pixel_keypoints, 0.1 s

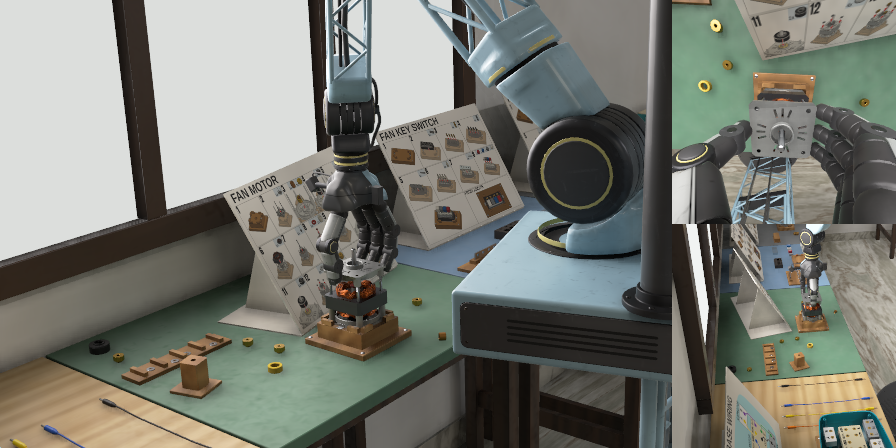R 35 71 1779, 5 96 29, 66 -24 71, 79, tips 0 -55 176, 30 47 178, 0 47 178, -30 47 178. Base. Camera 1524, -6 -96 -29

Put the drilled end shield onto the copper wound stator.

R516465501503570504534551498t500516498i500491499m500491499r500490499 B500500500
